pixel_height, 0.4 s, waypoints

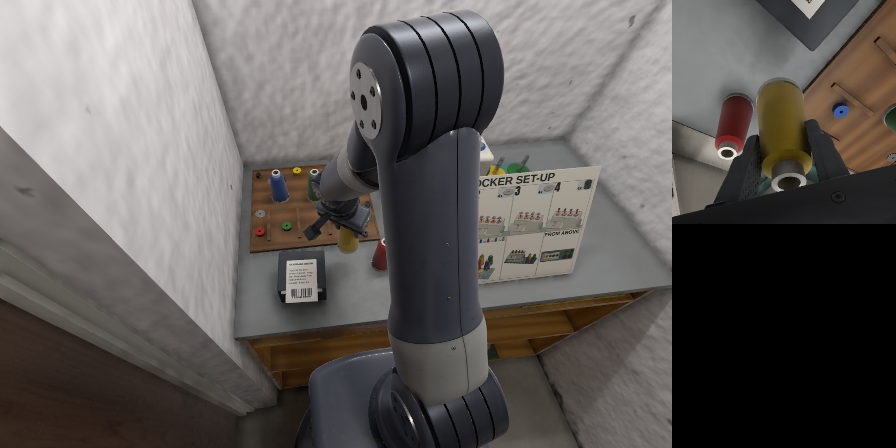R 30 649 458, 13 96 24, -87 0 50, 41. Base. Head -7 54. Camera 818, 0 81 59, 100 0 0

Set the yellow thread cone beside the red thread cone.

R349249095500504500490 B500500500 E500500
